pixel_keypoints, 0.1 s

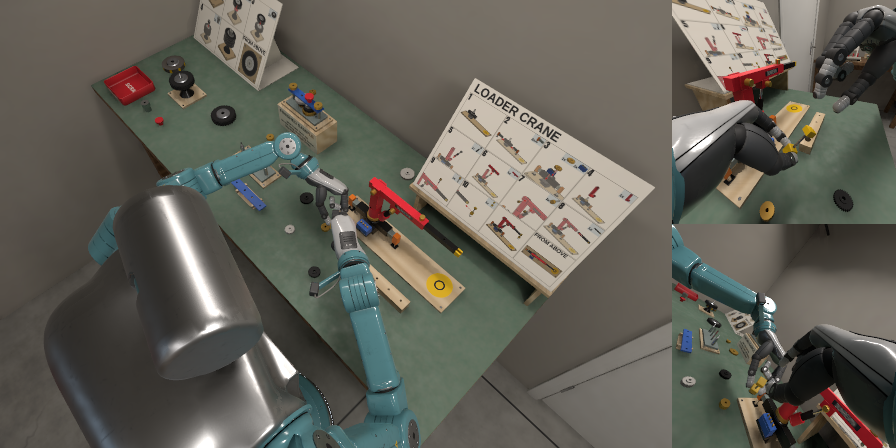R 1 9 990, -13 -10 99, -5 -99 -11, 19, tips 15 23 124, 15 70 125, 6 43 75. L -5 -9 1085, 5 95 31, -100 4 5, 4, tips 15 -34 124, 16 -60 125, 7 -45 63. Base. Camera 1043, 0 -52 -85

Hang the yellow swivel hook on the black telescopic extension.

R504517520498519519498491517t500500500i499500500m500500500 L495425500495494500501493500t501492497i501508498m500500500 B500500500
